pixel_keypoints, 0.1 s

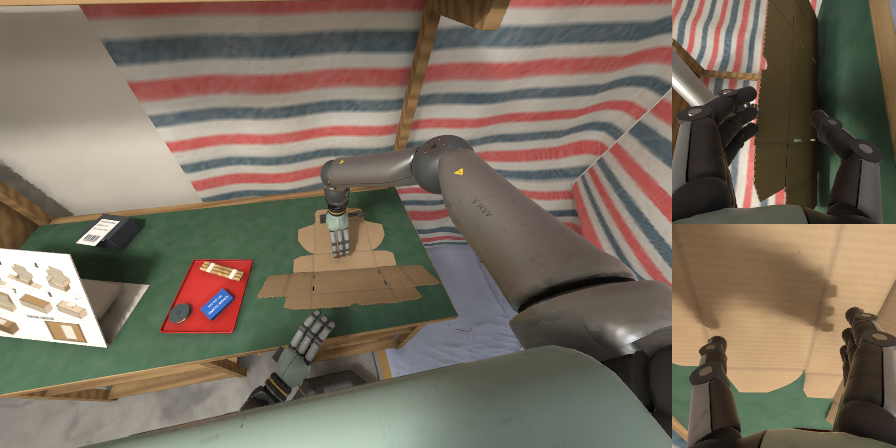R 2 48 847, 0 63 77, 23 75 -62, 126, tips 0 -75 145, 23 72 148, 0 72 147, -23 74 147. L -32 266 585, 60 -61 51, 0 64 77, 58, tips 0 39 145, 23 -37 147, 0 -37 147, -23 -37 147. Base. Head -10 50. Camera 1468, 0 -64 -77

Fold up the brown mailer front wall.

R501487480493498481507542483t500499500i500502499m500502499r500500501 L458723492489661489488650501t500495500i500505500m500505500r500505500 B500500500
